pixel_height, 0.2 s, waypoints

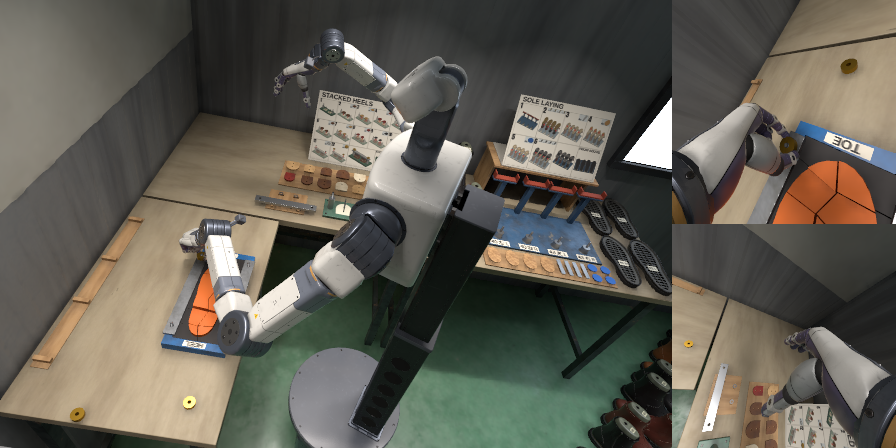R -38 634 1244, 0 100 0, -90 0 44, 96, tips 15 -12 123, 21 106 124, 4 106 125, -13 107 122, -28 104 102. L -262 1016 872, 0 100 0, 74 0 -67, 12, tips 20 -28 124, 19 -64 125, 7 -45 63, -10 -43 56, -22 -42 50. Camera 1066, 11 68 73, 99 -16 0

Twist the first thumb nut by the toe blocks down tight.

R291097432 L200254050500505500488t496473490i501527488m500500500r500501500l501500500
